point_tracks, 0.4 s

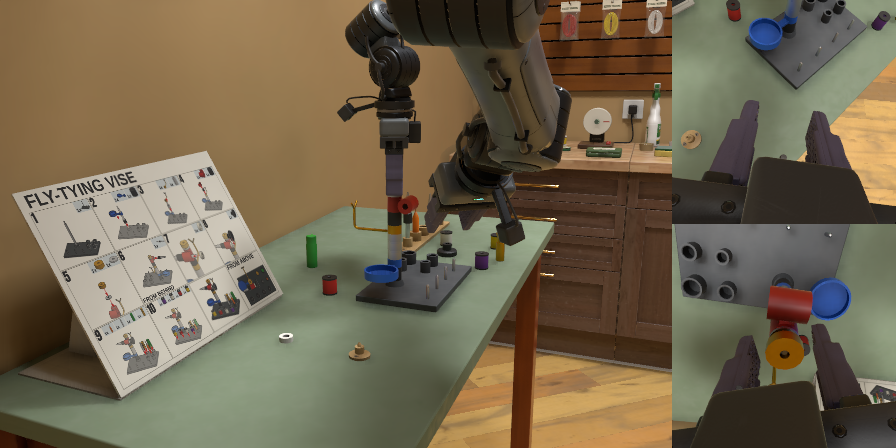R 105 -68 1185, 2 97 24, -10 24 -96, 45. L 161 -6 939, -15 44 88, 98 -7 21, 42. Base. Camera 424, -3 -97 -24
0: (393.5, 117.5, 1.157)
1: (393.9, 181.6, 1.217)
2: (393.2, 188.4, 1.154)
10: (476.8, 175.7, 0.833)
11: (468.2, 216.9, 0.945)
12: (427.5, 220.0, 0.933)
base: (0.000, 0.000, 0.000)

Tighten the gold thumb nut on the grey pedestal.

0: (393.5, 117.5, 1.157)
1: (393.9, 181.9, 1.213)
2: (393.2, 187.9, 1.158)
